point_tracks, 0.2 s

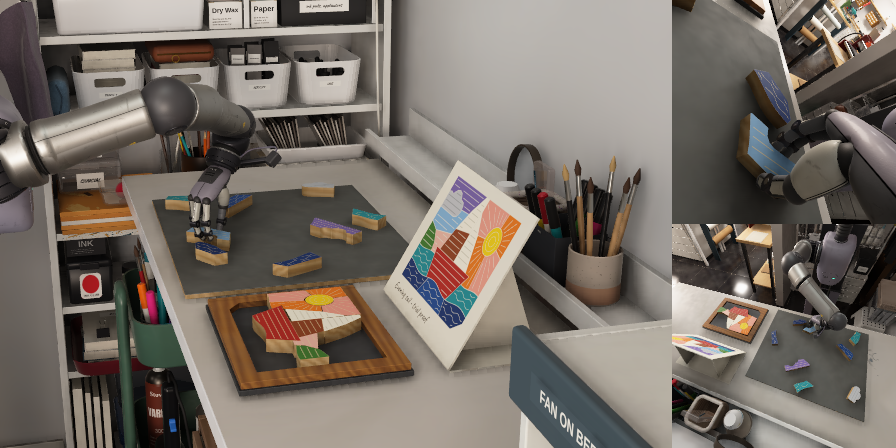R -221 14 1970, 0 95 32, -53 27 -80, 23, tips 13 21 105, 20 55 105, 6 58 106, -8 34 54. Base. Camera 675, 0 -95 -32
0: (208.9, 166.0, 1.931)
1: (219.0, 227.3, 1.987)
2: (204.0, 234.0, 1.952)
3: (0.013, 0.021, 0.105)
4: (0.020, 0.055, 0.105)
5: (0.006, 0.058, 0.106)
6: (-0.008, 0.034, 0.054)
base: (0.000, 0.000, 0.000)

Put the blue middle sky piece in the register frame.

0: (208.7, 161.5, 1.928)
1: (216.3, 224.1, 1.978)
2: (206.4, 228.4, 1.956)
3: (0.014, 0.033, 0.102)
4: (0.019, 0.050, 0.104)
5: (0.005, 0.051, 0.104)
6: (-0.008, 0.034, 0.052)
